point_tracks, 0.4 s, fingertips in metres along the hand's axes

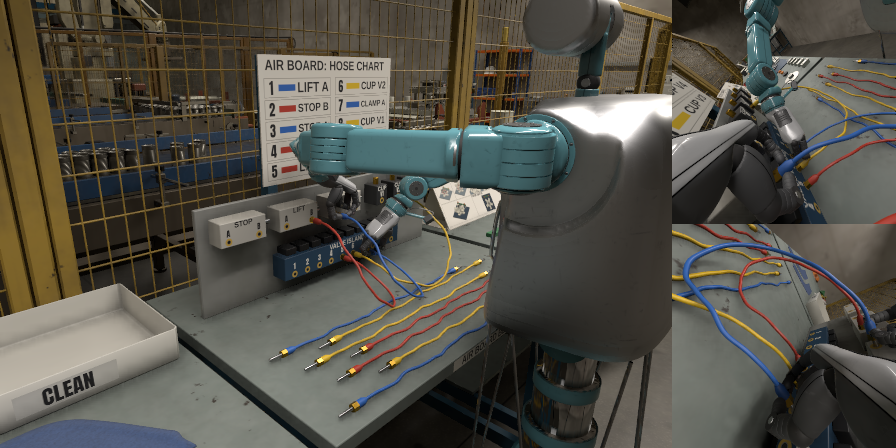R 96 85 1347, -26 80 54, -73 21 -65, 8, tips 18 30 107, 18 61 108, 6 45 62. L 17 -11 1230, -1 95 31, -71 21 -67, 8, tips 19 -30 106, 18 -62 107, 7 -45 63. Base. Camera 541, 0 -95 -30
0: (382.3, 219.1, 1.282)
1: (372.5, 252.0, 1.356)
2: (365.6, 254.5, 1.338)
3 thumb: (0.018, 0.030, 0.107)
4 index: (0.018, 0.061, 0.108)
5 middle: (0.006, 0.045, 0.062)
10: (342.5, 173.1, 1.193)
11: (337.9, 219.9, 1.221)
12: (345.6, 217.6, 1.240)
13 thumb: (0.019, -0.030, 0.106)
14 index: (0.018, -0.062, 0.107)
15 middle: (0.007, -0.045, 0.063)
base: (0.000, 0.000, 0.000)

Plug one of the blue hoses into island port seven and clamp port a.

0: (382.7, 219.5, 1.279)
1: (373.2, 252.4, 1.354)
2: (365.8, 255.2, 1.334)
4 index: (0.017, 0.065, 0.108)
10: (343.7, 173.3, 1.191)
11: (338.9, 220.2, 1.218)
12: (346.8, 217.9, 1.238)
13 thumb: (0.018, -0.030, 0.106)
14 index: (0.018, -0.064, 0.107)
15 middle: (0.007, -0.044, 0.070)
